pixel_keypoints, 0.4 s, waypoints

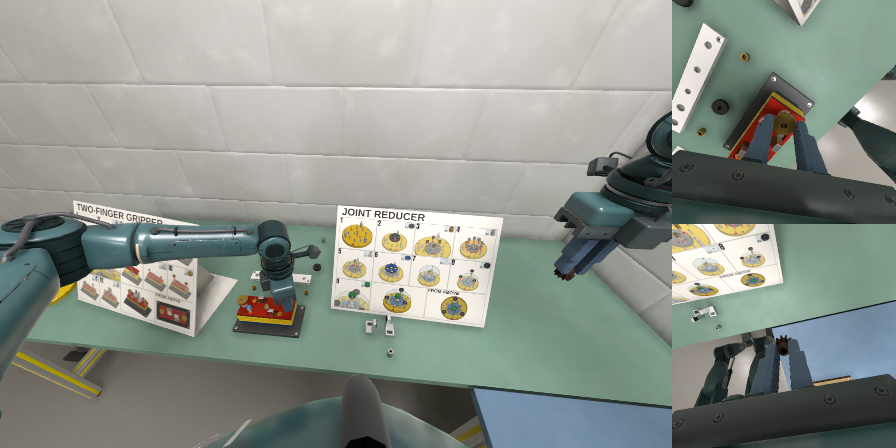R 380 66 360, 1 79 61, 100 5 -7, 13. L -124 195 566, 0 79 62, 30 59 -75, 26. Base. Head 5 38. Camera 601, 0 -79 -62

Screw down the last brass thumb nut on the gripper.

R793465501727558499741559502 L443566501448617520453609482 B500500500
